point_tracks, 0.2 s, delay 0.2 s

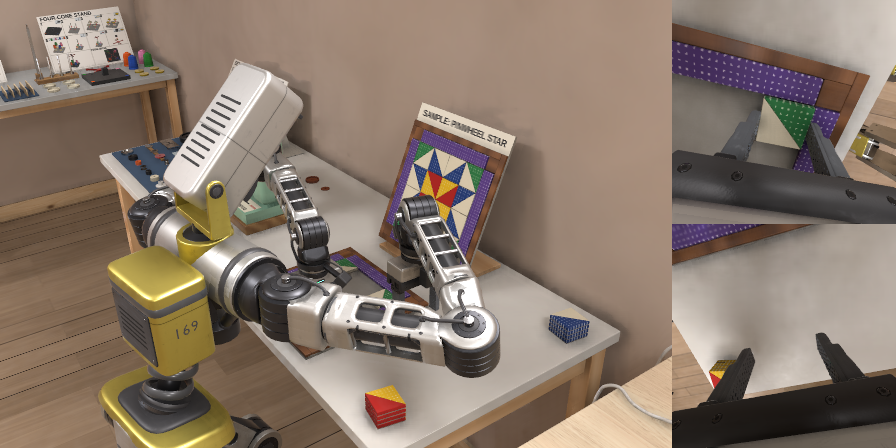R 156 166 1307, 4 89 46, 84 -28 46, 74. L -39 203 1456, 5 89 46, -84 28 -46, 55. Base. Camera 1658, -4 -89 -46
0: (417.1, 255.4, 1.252)
1: (396.7, 317.7, 1.286)
2: (435.1, 301.4, 1.329)
10: (313.3, 269.7, 1.401)
11: (301.7, 323.9, 1.439)
12: (331.5, 311.7, 1.474)
base: (0.000, 0.000, 0.000)

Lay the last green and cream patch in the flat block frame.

0: (417.0, 255.3, 1.252)
1: (396.6, 317.6, 1.286)
2: (435.0, 301.4, 1.329)
10: (313.1, 270.2, 1.401)
11: (297.5, 325.9, 1.434)
12: (335.0, 310.7, 1.478)
